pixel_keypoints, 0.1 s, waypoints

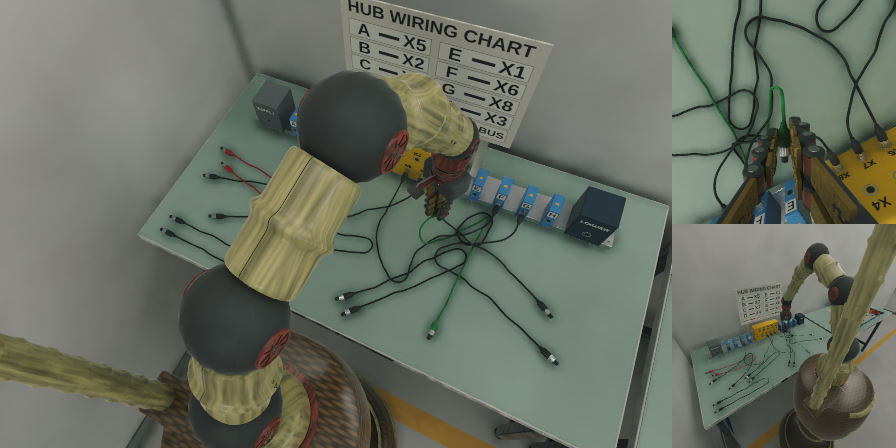R 240 -32 1049, 9 45 89, -57 -71 42, 14. Base. Camera 1923, -9 -45 -89

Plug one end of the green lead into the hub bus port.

R613400535611446535600440528 B500500500
